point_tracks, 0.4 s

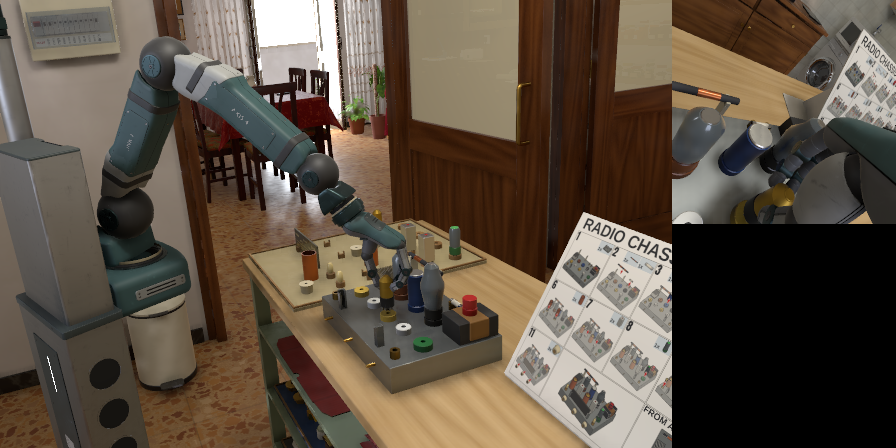R 95 106 1156, 8 94 32, 93 5 -37, 18, tips 15 29 124, 22 61 125, 4 63 125. Base. Camera 1422, -8 -94 -32
0: (382.3, 219.0, 1.117)
1: (376.2, 279.0, 1.163)
2: (395.5, 280.7, 1.149)
3: (0.015, 0.029, 0.124)
4: (0.022, 0.061, 0.125)
5: (0.004, 0.063, 0.125)
base: (0.000, 0.000, 0.000)

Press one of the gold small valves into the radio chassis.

0: (383.0, 222.0, 1.118)
1: (380.8, 282.1, 1.161)
2: (392.3, 283.2, 1.153)
3: (0.016, 0.043, 0.120)
4: (0.021, 0.052, 0.122)
5: (0.005, 0.058, 0.123)
